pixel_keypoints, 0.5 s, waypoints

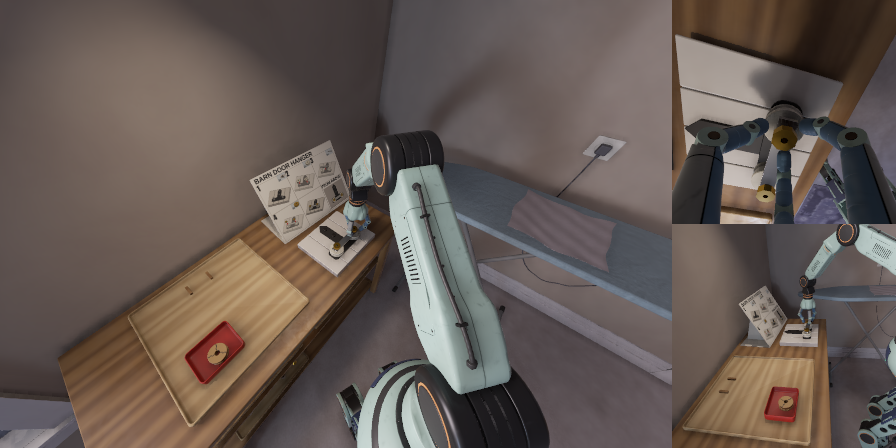R 75 17 926, -1 66 75, 57 62 -54, 40, tips 0 -28 146, 24 14 146, -24 14 146. Base. Camera 790, 0 -66 -75

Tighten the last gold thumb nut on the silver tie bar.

R519474500509502489525508510t500500500i500500500m500500500 B500500500
